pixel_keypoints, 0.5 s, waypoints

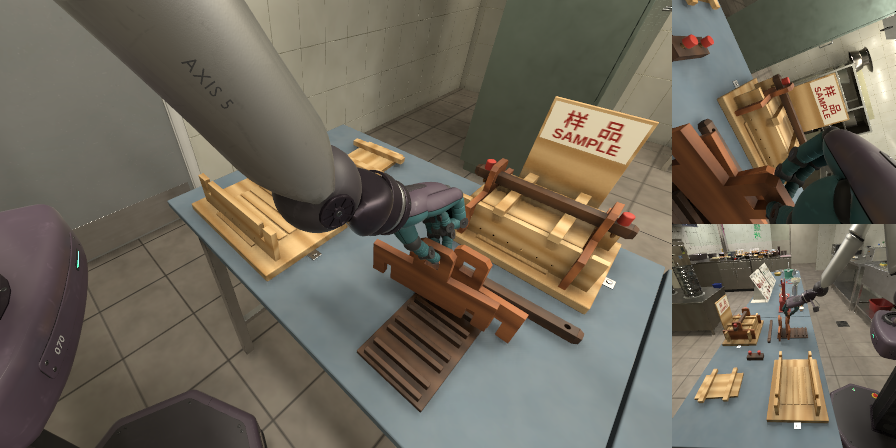R 139 34 442, 51 70 50, 53 -71 47, 7, tips 15 35 124, 23 57 125, 6 57 125, -10 43 56, -22 42 51. Base. Camera 487, 0 -74 -67

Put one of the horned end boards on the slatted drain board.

R470346492515447548516432543t501515495i499492497m500494497r500500500l501499500 B500500500
